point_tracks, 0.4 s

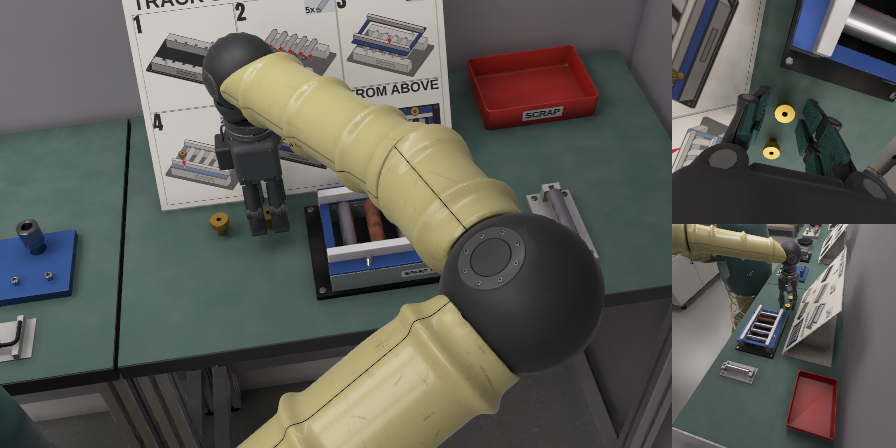R -93 -22 1120, 7 66 75, 13 74 -66, 45. Camera 1700, -7 -66 -74
0: (253.8, 141.3, 1.030)
1: (264.8, 189.6, 1.141)
2: (268.3, 224.2, 1.098)

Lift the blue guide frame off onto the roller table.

0: (252.9, 127.2, 1.012)
1: (264.4, 177.7, 1.123)
2: (267.9, 212.4, 1.080)
